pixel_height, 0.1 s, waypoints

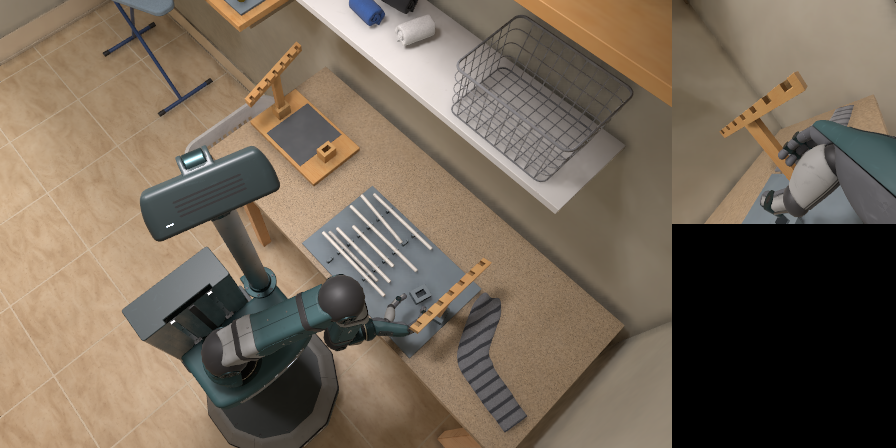R 184 1396 375, 59 21 78, 80 0 -60, 48, tips 15 15 124, 21 78 125, 4 78 125. Base. Camera 1531, -2 91 41, 100 3 0

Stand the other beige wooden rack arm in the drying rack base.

R412303136500500500499t500500500i500500500m500500500 B536500500
